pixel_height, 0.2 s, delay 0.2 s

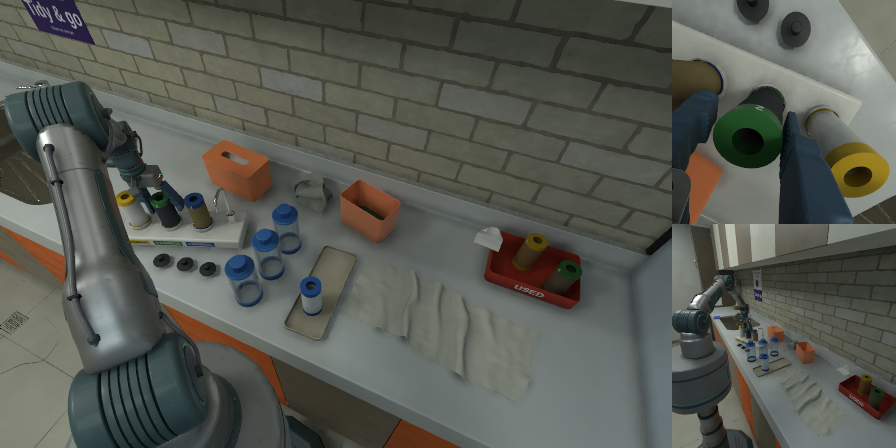R -535 784 727, 0 100 0, -100 0 -4, 73. Base. Camera 901, 1 76 65, 100 -1 0

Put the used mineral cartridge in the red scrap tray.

R152206120500500500496 B500500500
